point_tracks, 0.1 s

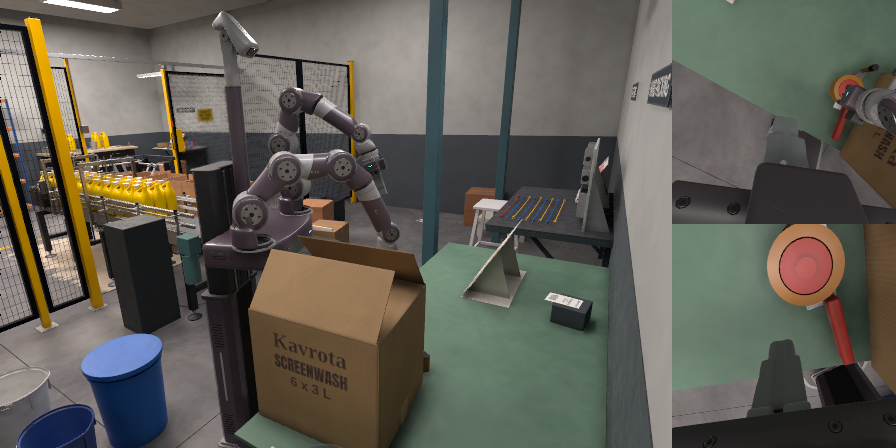R 175 239 1346, 3 96 28, -55 25 -79, 0. L 170 -117 1436, 36 91 18, -25 29 -92, 0. Base. Camera 806, -3 -96 -29
0: (386.7, 260.2, 1.312)
1: (387.7, 291.8, 1.354)
2: (385.1, 294.1, 1.338)
10: (370.2, 159.9, 1.414)
11: (381.3, 191.5, 1.427)
12: (382.1, 190.4, 1.445)
base: (0.000, 0.000, 0.000)

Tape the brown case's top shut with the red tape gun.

0: (386.6, 260.4, 1.312)
1: (387.7, 292.0, 1.354)
2: (385.1, 294.3, 1.338)
10: (370.2, 159.9, 1.414)
11: (381.3, 191.5, 1.427)
12: (382.1, 190.4, 1.446)
